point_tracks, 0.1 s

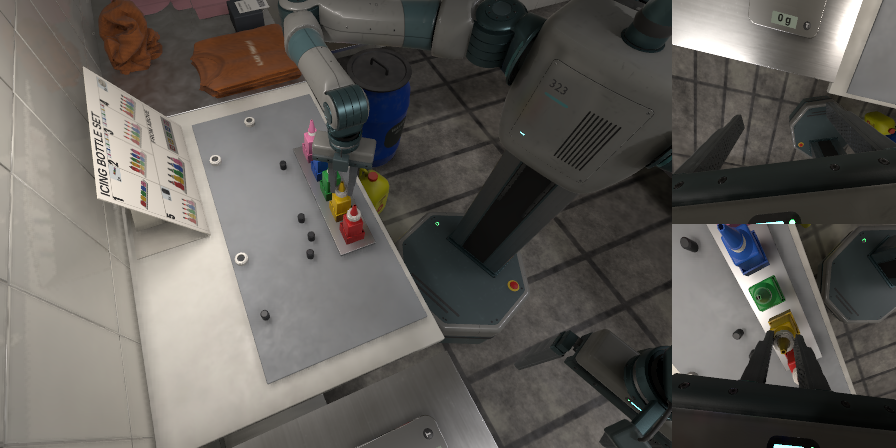R 15 -88 902, -2 49 87, 98 18 -8, 31. L 333 252 529, -2 49 87, -69 -64 35, 128. Base. Camera 876, 2 -49 -87
0: (342.7, 155.4, 0.797)
1: (330.9, 185.4, 0.904)
2: (351.3, 188.9, 0.900)
10: (623.2, 389.4, 0.424)
11: (520.7, 357.9, 0.555)
12: (613.5, 440.2, 0.504)
base: (0.000, 0.000, 0.000)

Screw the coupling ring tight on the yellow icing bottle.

0: (342.8, 155.6, 0.798)
1: (333.5, 182.8, 0.909)
2: (349.0, 191.8, 0.896)
10: (623.2, 389.5, 0.425)
11: (520.7, 358.0, 0.555)
12: (613.5, 440.3, 0.504)
